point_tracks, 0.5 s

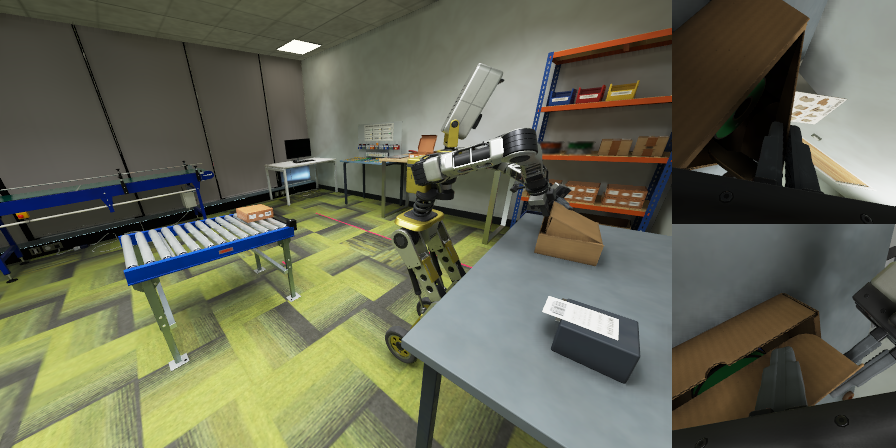R 873 -46 994, 59 71 39, 57 -71 42, 0. L 948 -61 982, -12 61 -78, 23 -75 -62, 5. Base. Camera 1282, -6 -93 -36
0: (537.4, 190.0, 0.948)
1: (544.6, 213.6, 0.990)
2: (545.5, 210.3, 0.999)
10: (549.2, 193.0, 1.075)
11: (568.6, 205.6, 0.974)
12: (563.5, 210.4, 0.990)
base: (0.000, 0.000, 0.000)

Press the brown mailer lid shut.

0: (538.8, 182.2, 0.935)
1: (543.1, 208.7, 0.975)
2: (544.0, 205.9, 0.985)
10: (545.0, 197.9, 1.090)
11: (564.2, 209.5, 0.986)
12: (560.9, 213.5, 0.997)
